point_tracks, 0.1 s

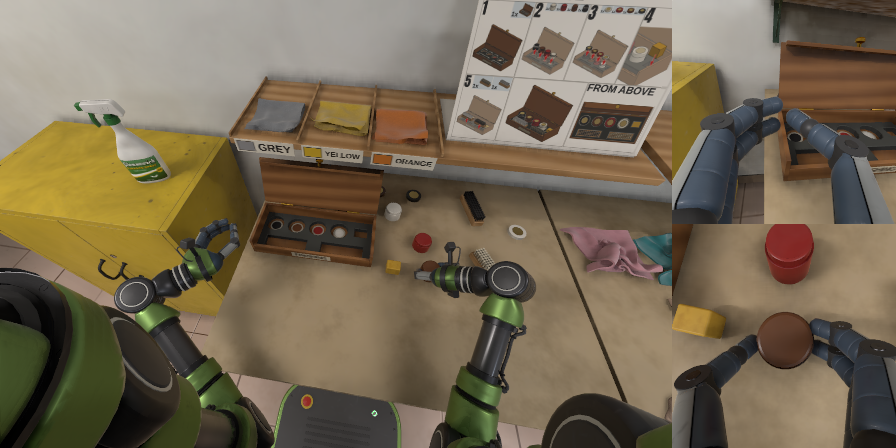R 271 133 759, -7 3 100, 99 -9 7, 47, tips 0 -32 145, 12 32 147, -12 32 147. L -281 9 696, 28 -72 64, 96 23 -17, 4, tips 0 11 145, 12 -10 146, -12 -10 147. Base. Camera 1531, 0 -60 -80
0: (451.1, 276.6, 0.640)
1: (418.6, 270.8, 0.757)
2: (441.3, 268.3, 0.762)
3: (0.000, -0.032, 0.145)
4: (0.012, 0.032, 0.147)
5: (-0.012, 0.032, 0.147)
10: (199.6, 264.0, 0.619)
11: (231.5, 227.6, 0.694)
12: (223.3, 225.5, 0.698)
13: (0.000, 0.011, 0.145)
14: (0.012, -0.010, 0.146)
15: (-0.012, -0.010, 0.147)
base: (0.000, 0.000, 0.000)

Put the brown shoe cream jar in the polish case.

0: (453.2, 272.5, 0.621)
1: (422.2, 266.9, 0.739)
2: (440.2, 265.0, 0.743)
3: (0.000, -0.018, 0.143)
4: (0.012, 0.021, 0.145)
5: (-0.012, 0.020, 0.145)
10: (199.5, 264.1, 0.619)
11: (231.5, 227.6, 0.694)
12: (223.1, 225.5, 0.698)
15: (-0.012, -0.010, 0.146)
